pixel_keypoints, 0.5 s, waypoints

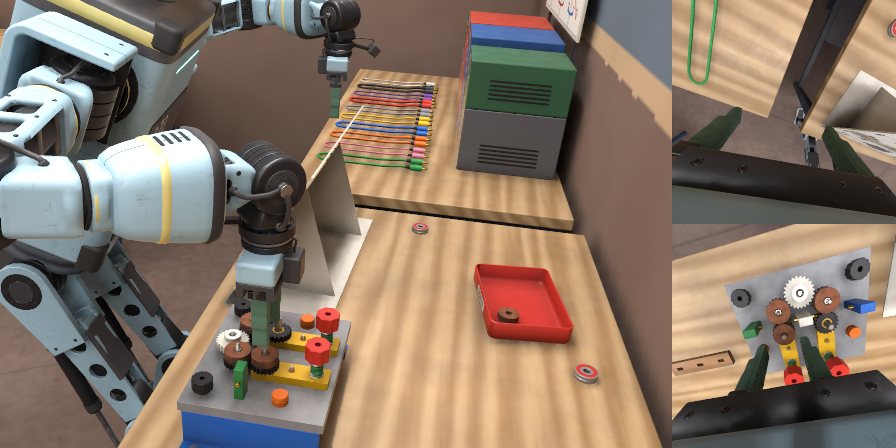R -90 131 852, -6 89 45, 17 -44 88, 44. L -2 -283 1563, -6 89 45, -2 45 -90, 110. Base. Camera 654, 6 -89 -45

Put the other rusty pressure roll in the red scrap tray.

R431574526423711525436668523 L501247500 B500500500
